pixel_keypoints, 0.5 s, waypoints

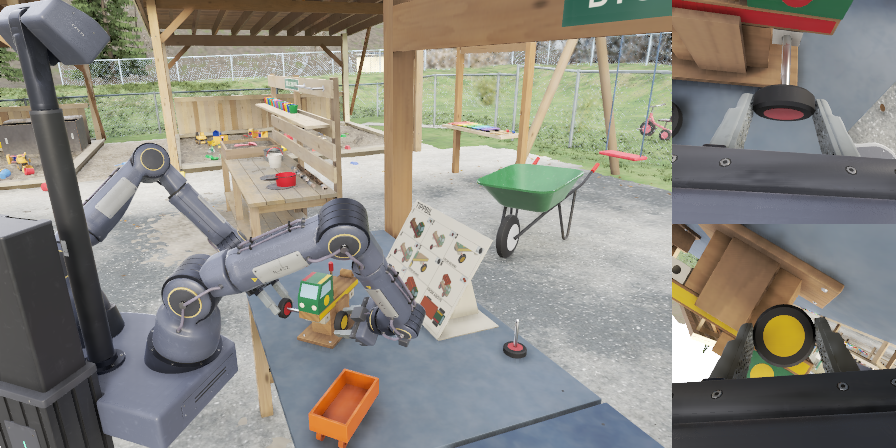R 21 255 1237, -63 19 76, -35 80 -49, 54. L -149 225 1319, 65 75 -15, -48 24 -85, 55. Base. Camera 715, -4 -95 -32

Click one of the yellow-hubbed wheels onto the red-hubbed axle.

R535641503508628501499660505 L433575483454632486467618480 B500500500
